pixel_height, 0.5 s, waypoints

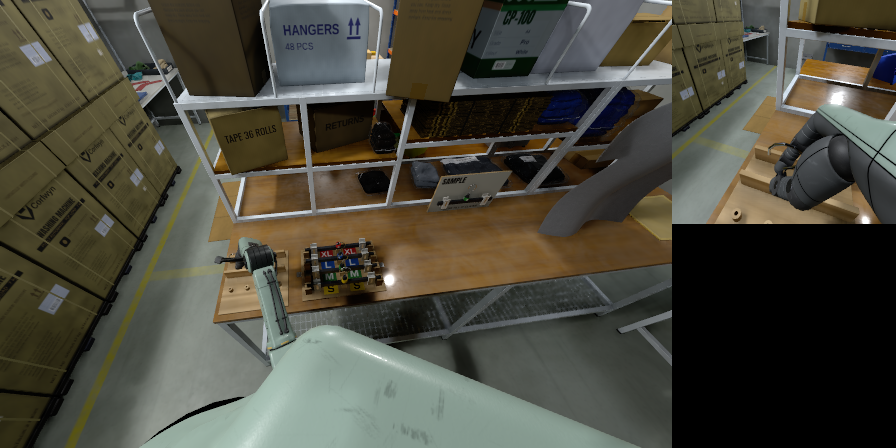R -361 739 458, -50 87 -6, -12 0 99, 0, tips 19 41 148, 22 65 150, 8 53 77, -13 51 68. Base. Head -69 49. Camera 911, 0 75 66, 100 0 0

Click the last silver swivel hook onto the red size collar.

R290242184500500500500t502511496i502489496m500500500r500500500 B500500500
